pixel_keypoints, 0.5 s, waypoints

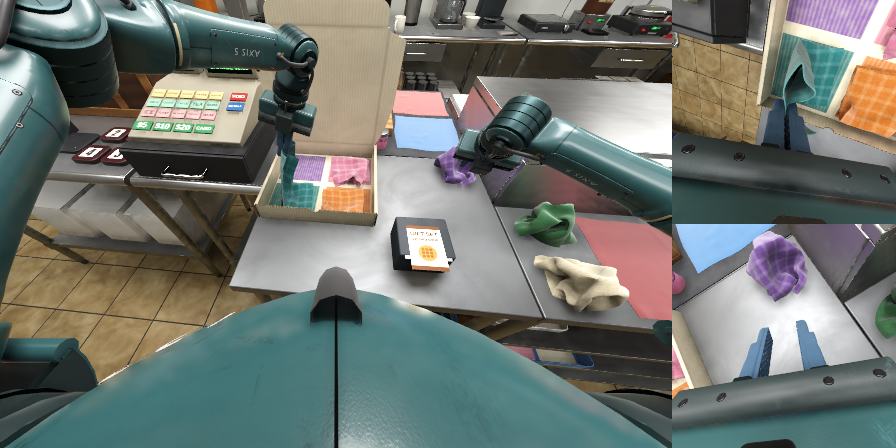R 329 -144 538, 27 3 96, 90 34 -27, 30. L -129 -179 548, -29 57 77, 95 25 17, 3. Base. Head 0 52. Camera 496, 0 -62 -79

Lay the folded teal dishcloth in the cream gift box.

R655382500 L441348579439412565433409567 B500500500 E499500
